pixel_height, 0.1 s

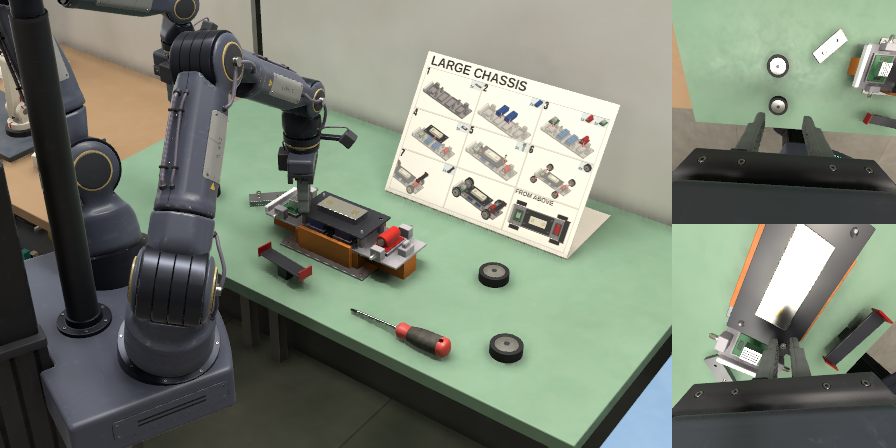R -71 1013 1642, 0 100 0, -7 0 -100, 14. L -299 884 1771, 0 100 0, 79 0 -62, 48. Base. Camera 1101, -1 54 84, 100 1 0

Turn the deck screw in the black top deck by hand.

R304202088500447500500 L186111217500500500500 B500500500
